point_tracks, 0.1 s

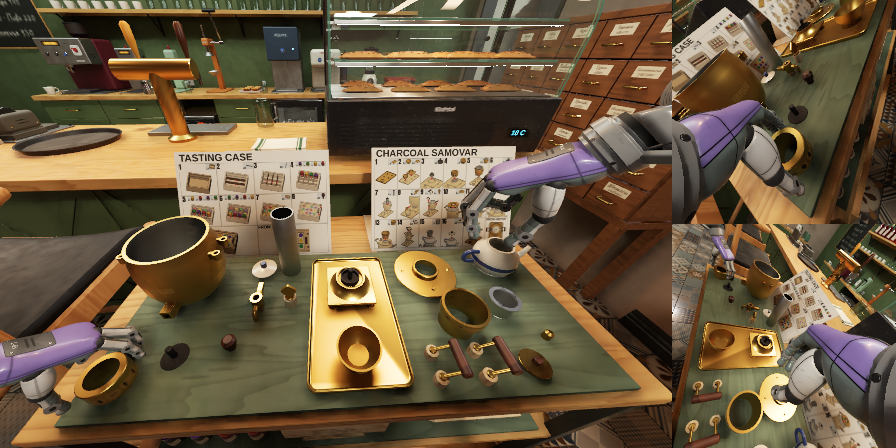R 237 14 337, 0 80 60, -85 -32 42, 31, tips 15 24 124, 24 70 125, 6 70 125, -10 40 67. L -390 254 374, 0 80 60, -57 50 -66, 84, tips 15 3 124, 24 -96 126, 7 -96 125, -10 -40 66. Base. Head -8 37. Camera 476, 0 -80 -60
0: (535.6, 154.1, 0.265)
1: (512.3, 238.5, 0.326)
2: (473.5, 226.9, 0.348)
3: (0.015, 0.024, 0.124)
4: (0.024, 0.070, 0.125)
5: (0.006, 0.070, 0.125)
6: (-0.010, 0.040, 0.067)
10: (45.5, 340.0, 0.302)
11: (58.3, 407.1, 0.340)
12: (137.2, 347.9, 0.409)
13: (0.015, 0.003, 0.124)
14: (0.024, -0.096, 0.126)
15: (0.007, -0.096, 0.125)
16: (-0.010, -0.040, 0.066)
base: (0.000, 0.000, 0.000)
head: (-0.139, 0.647)

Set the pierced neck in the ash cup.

0: (535.6, 154.1, 0.265)
1: (512.5, 238.5, 0.326)
2: (473.3, 226.9, 0.348)
3: (0.015, 0.023, 0.125)
10: (45.4, 339.9, 0.302)
11: (66.2, 401.1, 0.346)
12: (131.5, 352.1, 0.403)
13: (0.015, -0.009, 0.124)
14: (0.024, -0.086, 0.126)
15: (0.007, -0.085, 0.125)
16: (-0.010, -0.040, 0.065)
